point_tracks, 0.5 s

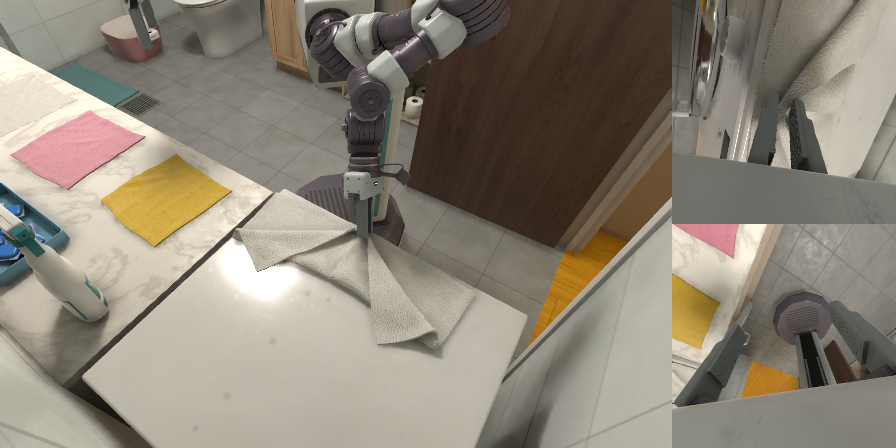R -467 -479 992, 0 63 77, -18 -76 62, 104. L 62 25 850, 2 97 24, -45 22 -86, 14. Camera 1540, 0 -64 -77
0: (129.4, -21.7, 0.899)
1: (145.7, 43.4, 0.954)
2: (151.1, 20.6, 1.031)
10: (363.7, 178.7, 0.821)
11: (360.6, 236.6, 0.835)
12: (366.9, 232.6, 0.864)

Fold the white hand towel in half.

0: (129.7, -22.0, 0.900)
1: (146.0, 43.2, 0.954)
2: (151.3, 20.3, 1.031)
10: (340.0, 169.6, 0.755)
11: (339.0, 230.4, 0.792)
12: (349.7, 220.4, 0.827)
